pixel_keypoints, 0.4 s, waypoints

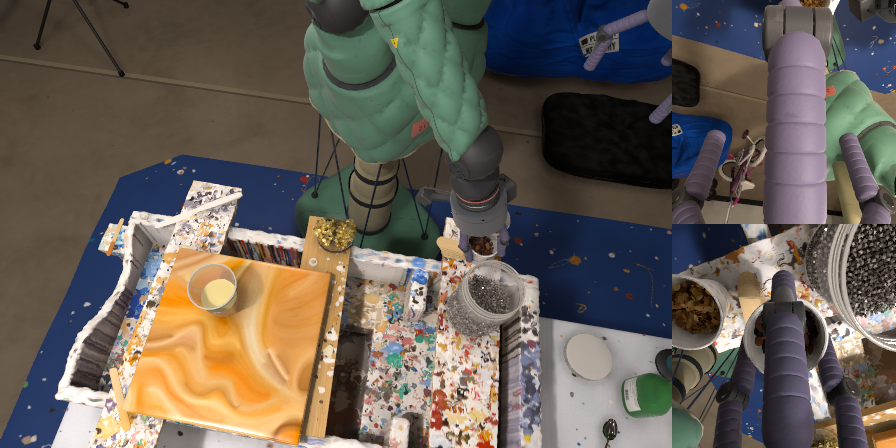R 258 39 821, 30 56 77, 3 80 -60, 48. L 370 -174 578, -1 45 89, -82 51 -26, 102. Camera 1075, 1 -45 -89

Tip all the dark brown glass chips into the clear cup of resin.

R642470495642509494649553498 L860163500763322500827259500
